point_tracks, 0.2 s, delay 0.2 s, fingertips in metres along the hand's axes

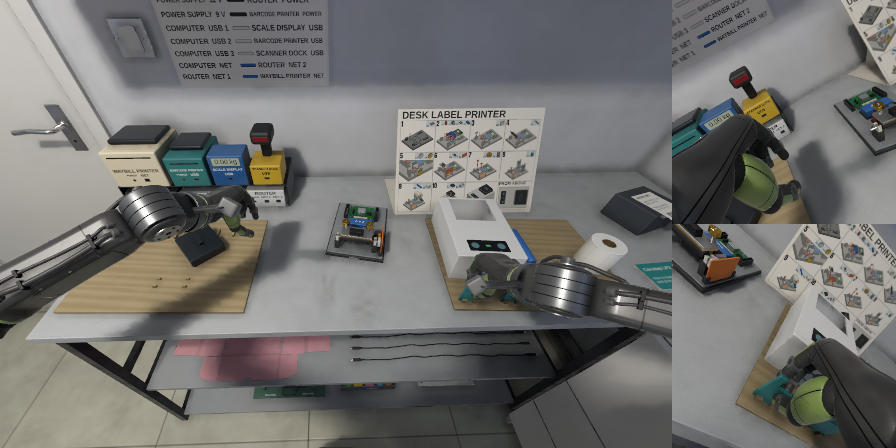R 300 142 594, 1 67 75, 3 -75 67, 0, tips 15 39 124, 23 54 125, 6 54 125, -10 40 64, -21 39 57. L -183 -2 599, 26 53 81, -8 85 -52, 17, tips 15 -24 124, 15 -69 126, 6 -44 74, -10 -41 66, -21 -39 60. Base. Head 0 43. Camera 1384, 0 -73 -69
0: (498.3, 256.9, 0.505)
1: (475.5, 293.1, 0.587)
2: (472.6, 284.7, 0.601)
3 thumb: (0.015, 0.039, 0.124)
4 index: (0.023, 0.054, 0.125)
5 middle: (0.006, 0.054, 0.125)
6 ring: (-0.010, 0.040, 0.064)
7 little: (-0.021, 0.039, 0.057)
10: (217.1, 187.5, 0.502)
11: (248.7, 229.5, 0.589)
12: (252.8, 215.2, 0.609)
13 thumb: (0.015, -0.024, 0.124)
14 index: (0.015, -0.069, 0.126)
15 middle: (0.006, -0.044, 0.074)
16 ring: (-0.010, -0.041, 0.066)
17 little: (-0.021, -0.039, 0.060)
base: (0.000, 0.000, 0.000)
head: (0.000, 0.758)

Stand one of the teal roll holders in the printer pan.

0: (500.5, 252.6, 0.496)
1: (476.9, 289.6, 0.580)
2: (473.9, 281.1, 0.593)
3 thumb: (0.019, 0.065, 0.112)
4 index: (0.021, 0.041, 0.119)
5 middle: (0.005, 0.041, 0.118)
6 ring: (-0.010, 0.040, 0.059)
7 little: (-0.020, 0.040, 0.055)
10: (217.0, 187.5, 0.502)
11: (248.6, 229.6, 0.589)
12: (252.7, 215.2, 0.609)
13 thumb: (0.015, -0.025, 0.124)
15 middle: (0.006, -0.043, 0.074)
